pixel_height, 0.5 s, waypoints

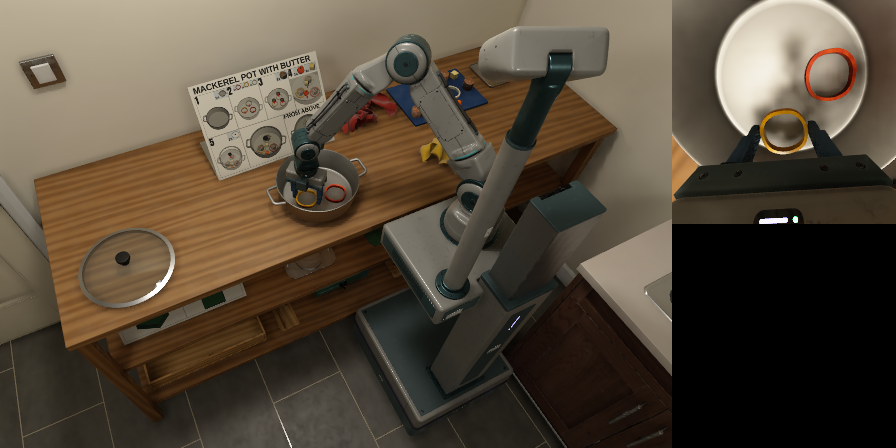R -48 1166 940, 1 100 0, 95 -1 -33, 67. Base. Camera 1207, 3 81 58, 100 -3 0

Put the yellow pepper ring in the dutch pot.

R306199026500499501498 B500500500
